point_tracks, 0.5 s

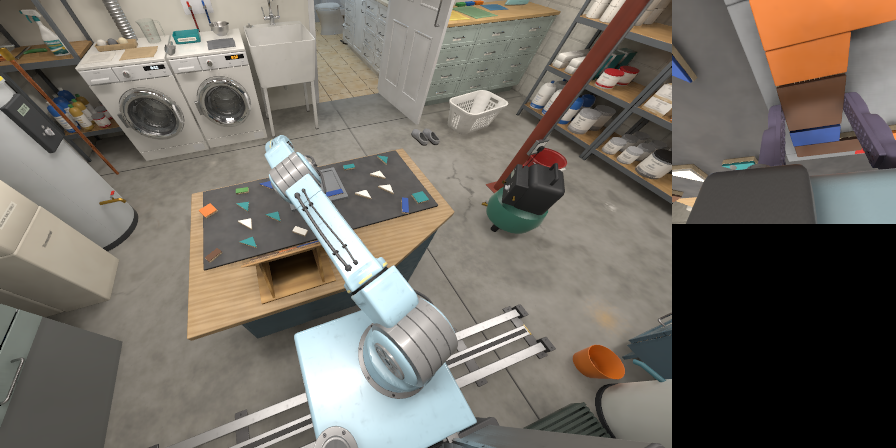R -191 -140 996, 0 60 80, 95 -26 19, 50. Base. Camera 745, 0 -60 -80
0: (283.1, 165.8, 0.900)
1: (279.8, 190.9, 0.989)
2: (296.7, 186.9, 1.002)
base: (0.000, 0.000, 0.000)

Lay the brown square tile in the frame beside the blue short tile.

0: (282.8, 166.0, 0.899)
1: (277.6, 191.5, 0.987)
2: (298.1, 186.7, 1.003)
